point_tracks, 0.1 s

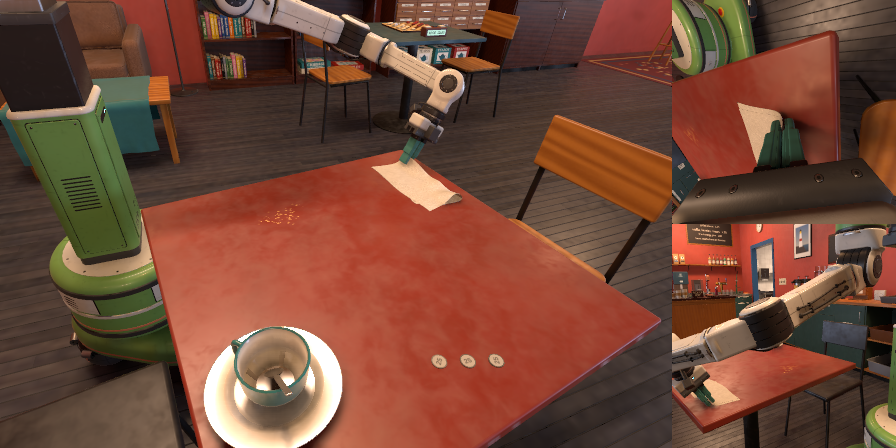R 202 -185 1089, -45 83 33, 76 17 63, 6. Camera 1249, 3 -81 -59
0: (427.8, 120.1, 1.050)
1: (402.6, 157.3, 1.081)
2: (408.4, 159.7, 1.098)

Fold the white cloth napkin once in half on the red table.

0: (427.8, 120.0, 1.050)
1: (401.1, 156.5, 1.077)
2: (409.9, 160.3, 1.102)
